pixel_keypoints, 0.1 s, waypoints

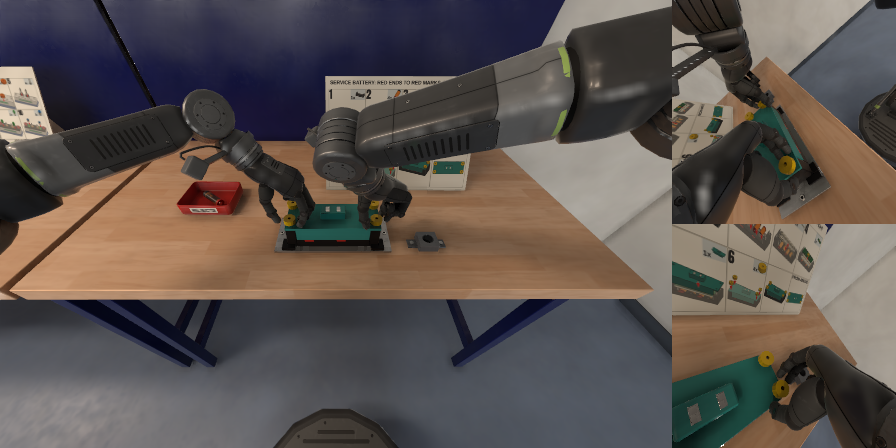R 85 -11 476, 0 71 71, 82 -41 41, 35, tips 15 22 124, 24 71 126, 6 71 125, -10 40 62, -22 40 55. L -101 -12 477, -1 71 71, -100 -5 3, 34, tips 16 -22 124, 24 -72 126, 6 -70 125, -10 -41 62, -21 -40 55. Base. Head 0 36. Camera 413, 0 -70 -71

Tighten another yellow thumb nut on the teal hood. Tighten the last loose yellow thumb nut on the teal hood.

R548416501538502490541479513t500499500i500500500m501500500r500500503l501499503 L442417498440499469464481528t500500500i500501500m500501500r500500503l500501505 B501501500 E503497
